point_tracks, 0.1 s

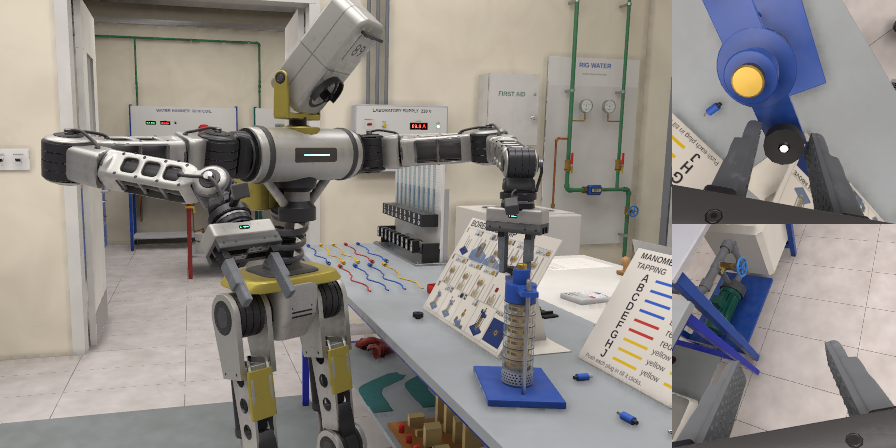R -103 101 884, 46 76 -45, -77 9 -64, 65. L 357 88 1191, -1 99 13, -79 -8 60, 37. Base. Camera 476, 1 -99 -13
0: (234.6, 229.3, 0.938)
1: (289.2, 287.1, 0.911)
2: (240.9, 296.2, 0.857)
10: (516.6, 207.2, 1.176)
11: (500.2, 265.2, 1.209)
12: (527.9, 268.9, 1.174)
base: (0.000, 0.000, 0.000)

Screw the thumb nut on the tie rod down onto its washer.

10: (516.5, 207.3, 1.176)
11: (505.9, 266.0, 1.201)
12: (521.9, 268.2, 1.181)
